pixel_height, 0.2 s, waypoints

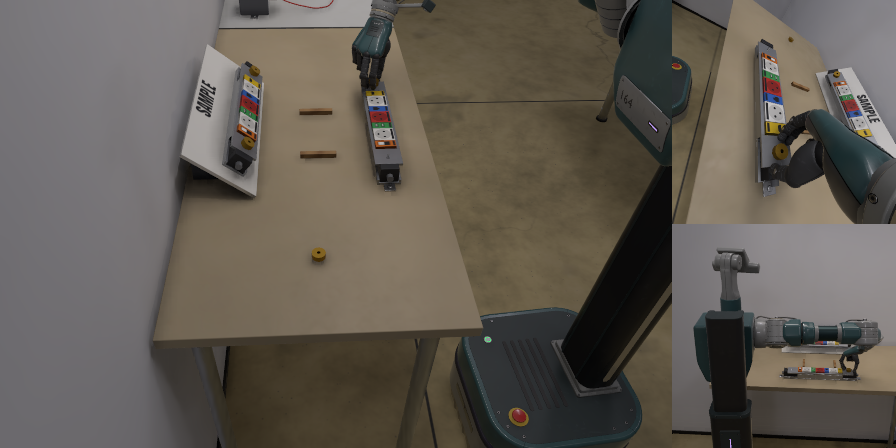R 107 687 1204, 0 100 0, -44 0 -90, 37, tips 15 21 125, 24 73 125, 6 73 125, -10 40 61, -22 40 56. Base. Camera 744, 1 70 71, 100 -2 0

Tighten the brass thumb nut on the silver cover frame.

R373078057500445500499t500500500i500500500m500499500r500500502l501500503 B500500500
